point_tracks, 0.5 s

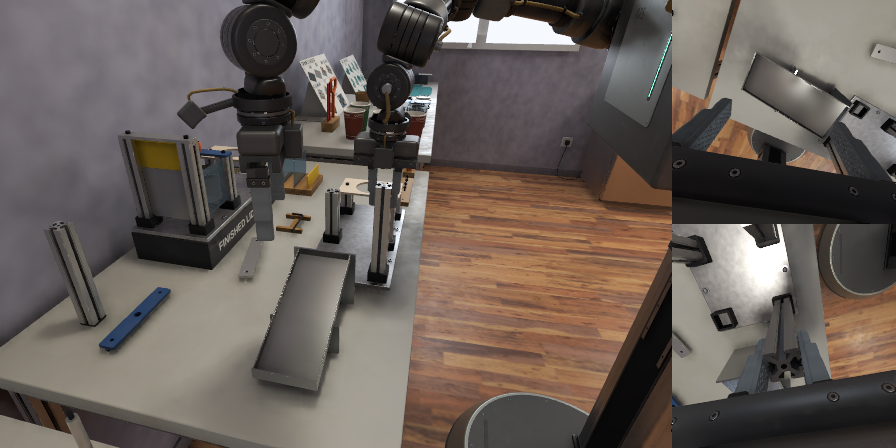R 90 -47 746, 0 88 48, 97 12 -22, 30. L -87 -20 533, 0 88 47, -1 -47 88, 110. Base. Camera 1301, 1 -88 -47
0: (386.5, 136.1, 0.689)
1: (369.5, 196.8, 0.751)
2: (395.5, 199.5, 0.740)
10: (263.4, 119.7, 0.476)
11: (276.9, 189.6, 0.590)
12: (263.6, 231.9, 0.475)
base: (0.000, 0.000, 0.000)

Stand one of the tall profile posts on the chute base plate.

0: (386.1, 142.4, 0.694)
1: (376.9, 203.0, 0.754)
2: (387.3, 204.1, 0.749)
10: (263.8, 119.4, 0.477)
11: (277.1, 189.3, 0.590)
12: (263.9, 231.5, 0.476)
